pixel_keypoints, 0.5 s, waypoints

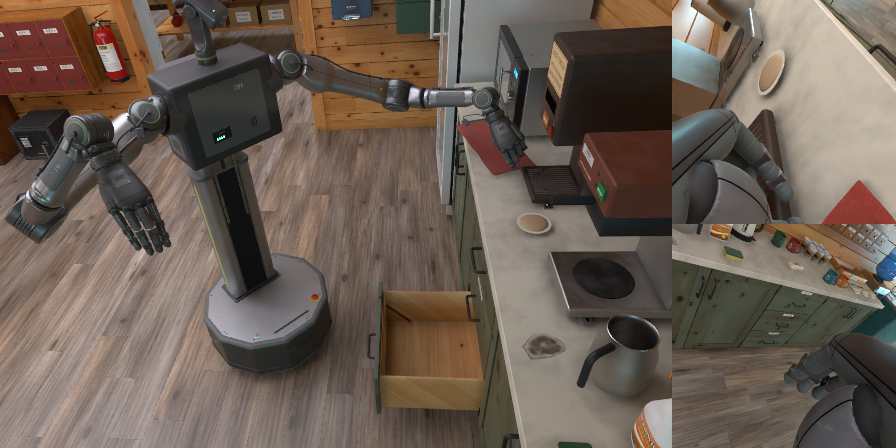R -422 11 1135, 9 77 63, 63 44 -64, 114, tips 18 -13 147, 25 124 148, 5 125 149, -15 125 145, -33 123 122. L 619 -216 1758, 49 65 59, -11 -62 78, 7, tips 17 -38 148, 19 -74 149, 7 -52 88, -12 -48 79, -25 -47 71. Camera 1947, -10 -77 -63

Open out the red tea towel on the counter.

R298442500305487500328526500 L665367502670402505675410500t500508500i499493500m500500500r500499499l500500499
